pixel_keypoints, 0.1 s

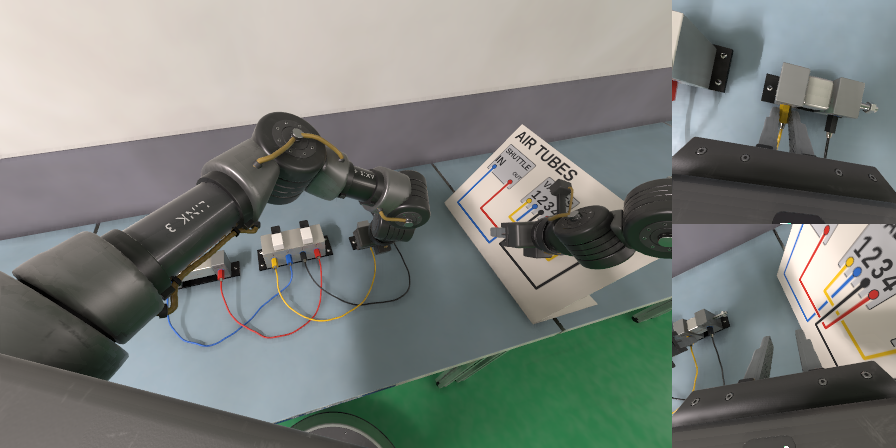R 379 17 634, -4 -1 100, 100 -4 4, 32. L 91 50 773, -12 25 96, 96 -20 17, 14. Base. Head 12 50. Camera 670, 0 -65 -76

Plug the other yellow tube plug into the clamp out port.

R707513502655511502678509502 L545513497536526497529528500 B500500500 E500500
